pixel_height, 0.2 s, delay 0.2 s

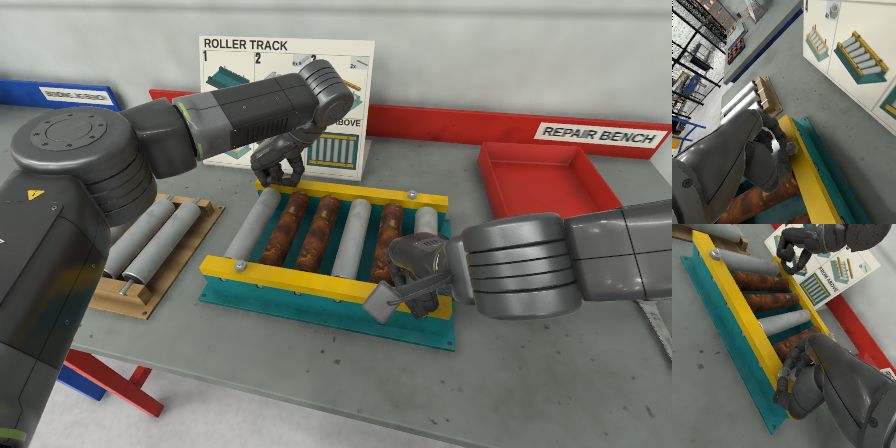R 85 389 241, 1 100 1, -31 0 95, 5, tips 17 33 106, 18 60 108, 7 45 63, -10 43 56, -22 42 51. L -119 390 495, 2 100 -4, 98 -3 -21, 0, tips 17 -40 105, 21 -50 108, 7 -45 63, -10 -43 56, -22 -42 51. Base. Camera 458, -2 71 71, 100 3 0

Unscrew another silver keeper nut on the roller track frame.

R405296068499501501495t500504498i501492496m500500500r500499500l501499500 L283186069501500500516t501516502i496481499m500501510r501503508l501502508 B500500500
